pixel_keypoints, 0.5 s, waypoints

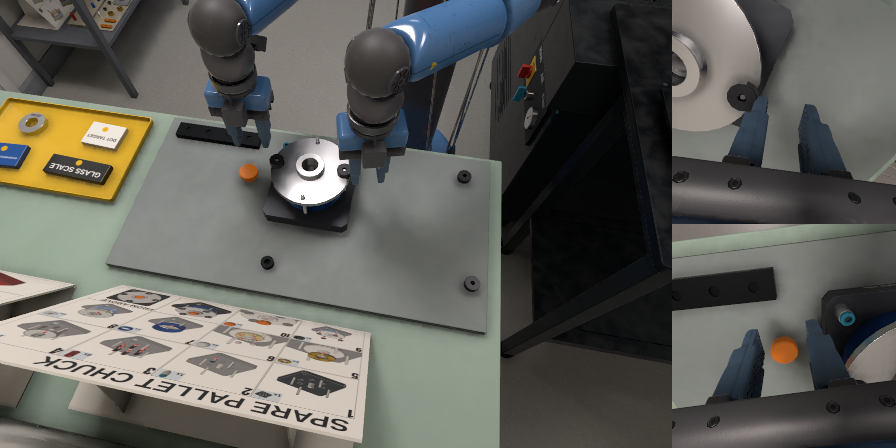R -151 -156 736, 1 46 89, 99 9 -6, 41. L 52 -83 671, 2 45 89, 100 -7 2, 31. Base. Camera 659, -1 -46 -89

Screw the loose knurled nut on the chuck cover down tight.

R400294500399367500432371500 L516353498531425498497428498 B500500499
